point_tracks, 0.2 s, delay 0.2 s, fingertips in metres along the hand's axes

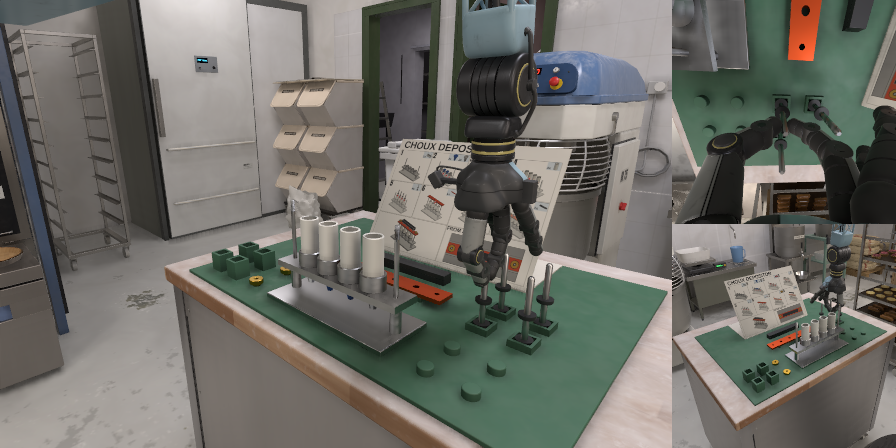R 238 72 665, 6 94 32, 72 -27 64, 4, tips 0 -14 175, 30 117 163, 0 13 177, -30 116 164. Camera 1277, -2 -96 -28
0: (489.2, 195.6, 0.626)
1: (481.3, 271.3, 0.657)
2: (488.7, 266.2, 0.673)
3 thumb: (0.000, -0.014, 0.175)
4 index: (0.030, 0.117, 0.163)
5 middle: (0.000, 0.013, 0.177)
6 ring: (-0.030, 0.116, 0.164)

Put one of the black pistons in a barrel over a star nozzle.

0: (489.9, 186.6, 0.622)
1: (482.6, 262.7, 0.655)
2: (488.8, 258.6, 0.668)
3 thumb: (0.000, -0.001, 0.170)
4 index: (0.030, 0.104, 0.172)
5 middle: (0.000, -0.008, 0.168)
6 ring: (-0.030, 0.103, 0.173)
